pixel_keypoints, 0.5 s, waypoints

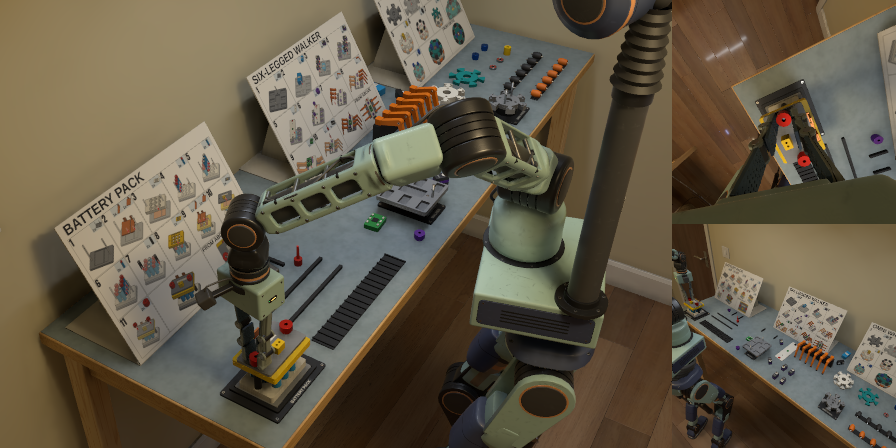R -136 219 1444, 0 79 61, -76 -40 51, 24. Base. Camera 1173, 1 -79 -61

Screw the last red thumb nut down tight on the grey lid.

R416613500417700499422679501 B500500500
